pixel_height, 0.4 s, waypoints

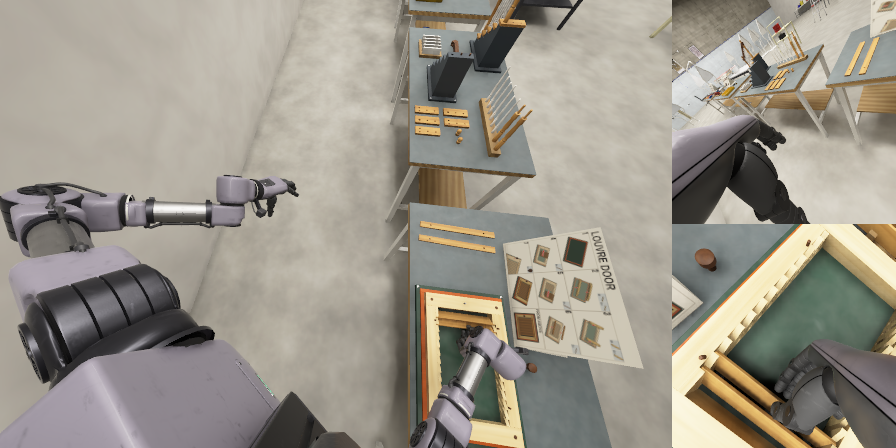R 488 917 -32, 10 70 71, -4 71 -70, 12, tips 15 33 124, 22 60 125, 5 61 125, -12 41 61, -27 39 55. L -188 694 384, 0 100 0, -67 0 -74, 96, tips 15 12 123, 26 -105 124, 5 -106 125, -16 -106 122, -40 -102 103. Base. Camera 954, 0 92 40, 100 0 0

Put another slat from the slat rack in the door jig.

R477351090500500500501t500499501i500501500m500500500r500499504l500499503 L282202260 B500500500
